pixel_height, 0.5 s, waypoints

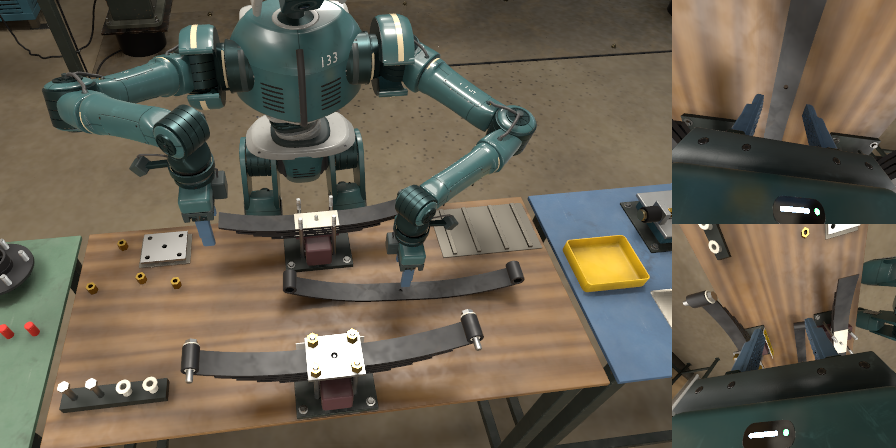R -216 690 568, 0 100 0, -12 0 99, 57. L 154 916 630, 0 100 0, 6 0 -100, 55. Base. Camera 1004, 1 77 64, 100 -1 0

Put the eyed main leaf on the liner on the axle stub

R208224313500500500500 L399288011500501500500 B500500500
